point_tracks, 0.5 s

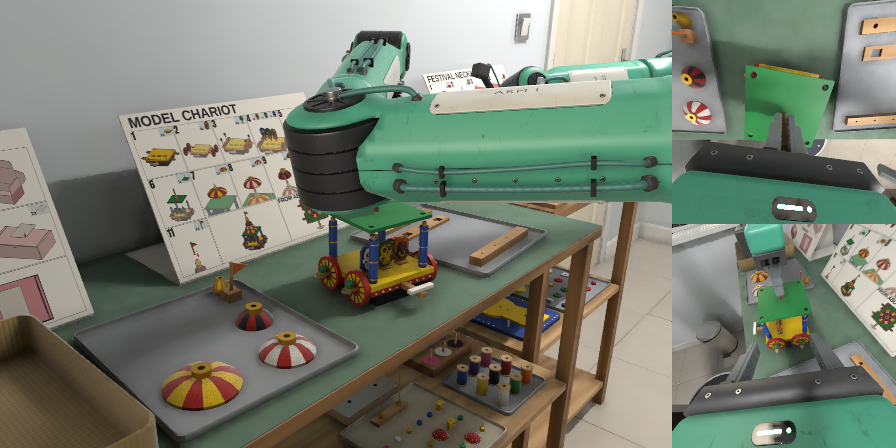R 198 -101 1046, -68 67 -28, -58 -27 77, 75. L 64 -49 964, 0 94 34, 81 -19 55, 7. Base. Camera 436, 0 -94 -33
0: (493.9, 120.0, 1.080)
1: (471.9, 169.3, 1.010)
2: (431.6, 158.6, 1.083)
10: (377.7, 115.5, 0.924)
11: (382.4, 190.3, 0.972)
12: (368.9, 193.2, 0.957)
base: (0.000, 0.000, 0.000)

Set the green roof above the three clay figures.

0: (493.8, 120.0, 1.081)
1: (471.7, 169.3, 1.010)
2: (431.5, 158.7, 1.083)
10: (379.7, 121.9, 0.924)
11: (382.5, 196.8, 0.970)
12: (372.6, 198.9, 0.959)
